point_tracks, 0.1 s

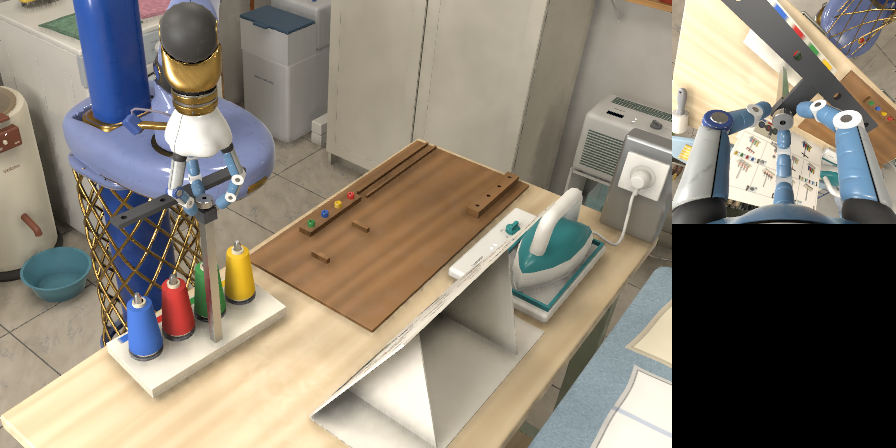R -192 -38 1059, -4 80 60, 56 -48 68, 34, tips 0 -25 147, 22 13 146, -22 12 147. Base. Camera 916, 4 -80 -59
0: (196.6, 124.1, 0.987)
1: (190.0, 205.4, 1.041)
2: (215.4, 188.6, 1.077)
3: (0.000, -0.025, 0.147)
4: (0.022, 0.013, 0.146)
5: (-0.022, 0.012, 0.147)
base: (0.000, 0.000, 0.000)

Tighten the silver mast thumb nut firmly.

0: (197.1, 123.9, 0.988)
1: (191.2, 204.8, 1.042)
2: (215.3, 188.9, 1.077)
3: (0.000, -0.022, 0.147)
4: (0.020, 0.012, 0.146)
5: (-0.019, 0.011, 0.147)
